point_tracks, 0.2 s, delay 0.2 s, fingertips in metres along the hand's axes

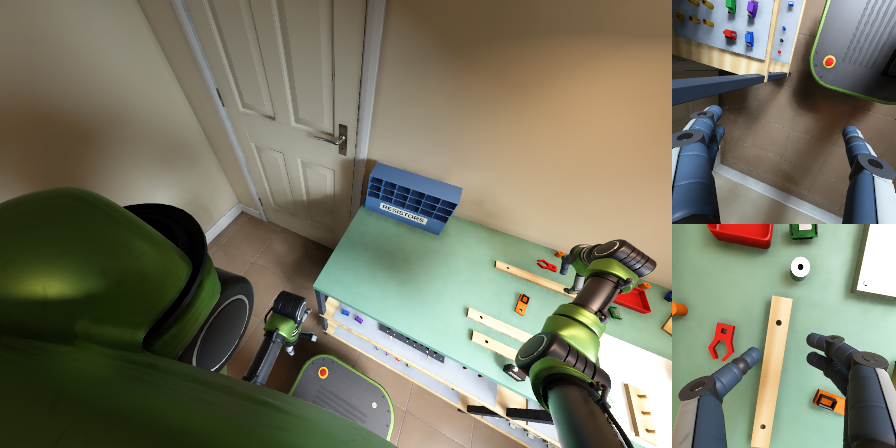R 767 187 740, 26 68 68, -23 73 -64, 49, tips 0 -34 145, 12 33 146, -12 32 146. L -132 382 807, 8 40 91, -31 88 -35, 126, tips 0 75 145, 12 -74 147, -12 -74 147. Base. Camera 1577, 0 -61 -79
0: (585.3, 258.7, 0.658)
1: (562.8, 270.4, 0.762)
2: (571.8, 289.2, 0.718)
3 thumb: (0.000, -0.034, 0.145)
4 index: (0.012, 0.033, 0.146)
5 middle: (-0.012, 0.032, 0.146)
10: (289.2, 330.6, 0.697)
11: (290.5, 351.1, 0.781)
12: (305.5, 308.5, 0.833)
13 thumb: (0.000, 0.075, 0.145)
14 index: (0.012, -0.074, 0.147)
15 middle: (-0.012, -0.074, 0.147)
base: (0.000, 0.000, 0.000)

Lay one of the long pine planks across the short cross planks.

0: (572.5, 253.2, 0.682)
1: (543.4, 262.7, 0.796)
2: (544.1, 279.1, 0.758)
4 index: (0.012, 0.032, 0.147)
